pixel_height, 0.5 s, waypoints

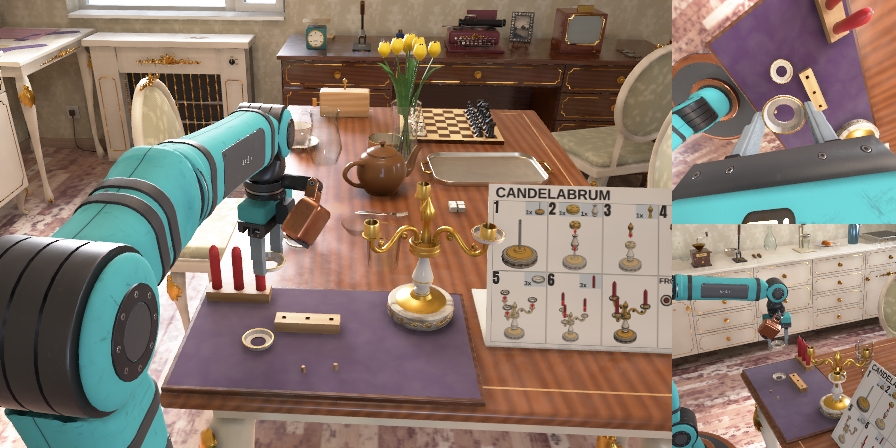R -113 531 900, -1 100 0, 34 0 94, 56. Camera 730, 0 46 89, 100 0 0

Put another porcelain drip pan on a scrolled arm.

R354207272500464499490
